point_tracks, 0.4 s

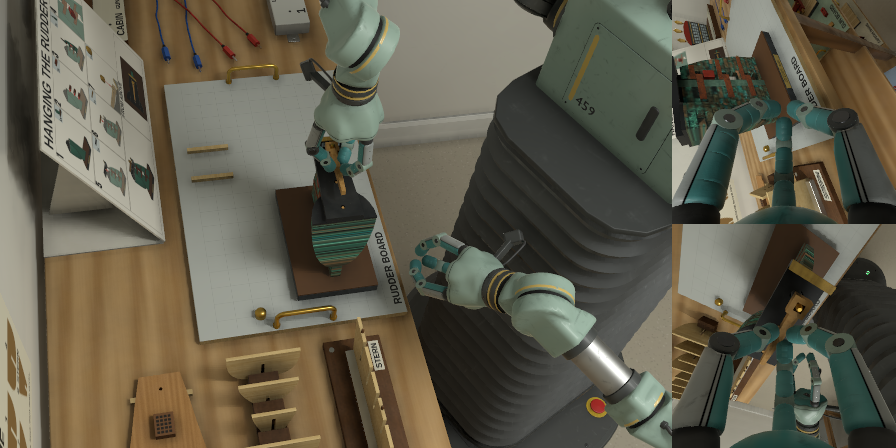R 7 -90 1274, -11 58 81, 98 -9 20, 8, tips 0 -14 147, 9 6 145, -8 6 146. L 135 55 1347, -60 -23 77, 73 25 64, 9, tips 0 12 146, 11 -6 147, -11 -6 147. Base. Camera 1215, 9 -57 -81
0: (349.8, 104.8, 1.177)
1: (330.5, 162.1, 1.271)
2: (348.9, 160.6, 1.277)
3: (0.000, -0.014, 0.147)
4: (0.009, 0.006, 0.145)
5: (-0.008, 0.006, 0.146)
10: (479.3, 280.7, 1.254)
11: (428.9, 260.9, 1.356)
12: (416.6, 256.8, 1.337)
13: (0.000, 0.012, 0.146)
14: (0.011, -0.006, 0.147)
15: (-0.011, -0.006, 0.147)
base: (0.000, 0.000, 0.000)

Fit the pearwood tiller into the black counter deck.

0: (349.4, 106.6, 1.179)
1: (332.6, 163.4, 1.274)
2: (346.0, 162.3, 1.278)
3: (0.000, -0.004, 0.143)
4: (0.010, 0.001, 0.144)
5: (-0.008, 0.000, 0.145)
10: (479.4, 280.7, 1.254)
11: (429.1, 260.9, 1.356)
12: (416.6, 256.7, 1.337)
13: (0.000, 0.013, 0.146)
14: (0.010, -0.007, 0.146)
15: (-0.010, -0.006, 0.146)
